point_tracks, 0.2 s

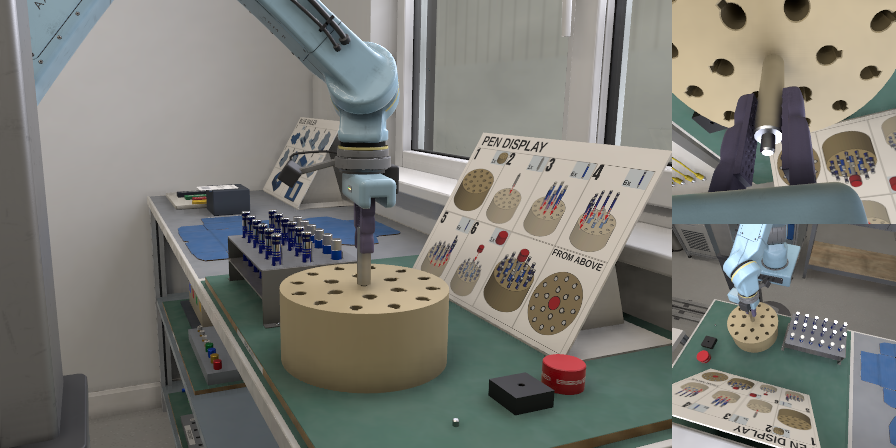R 34 19 817, 0 98 20, -20 -20 96, 17. Camera 350, 0 -98 -20
0: (362.0, 144.0, 0.792)
1: (365.1, 241.5, 0.799)
2: (358.1, 235.0, 0.834)

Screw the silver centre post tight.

0: (363.6, 144.0, 0.792)
1: (364.1, 241.3, 0.800)
2: (362.0, 235.2, 0.833)
